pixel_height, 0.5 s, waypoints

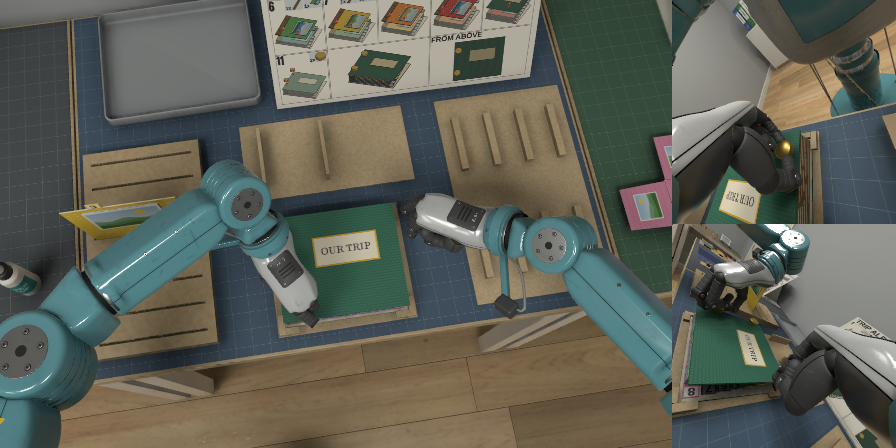R 109 898 267, -33 94 9, -80 -33 51, 0, tips 21 44 80, 18 46 124, 6 43 74. L -61 936 179, 0 100 0, -66 0 75, 11, tips 17 -27 105, 18 -62 107, 6 -44 71. Base. Camera 979, 0 95 30, 100 0 0

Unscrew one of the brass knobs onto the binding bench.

R412231081t500500501i500501501m500500500 L291297043500500500489t502488496i503515493m500500494 B500500500
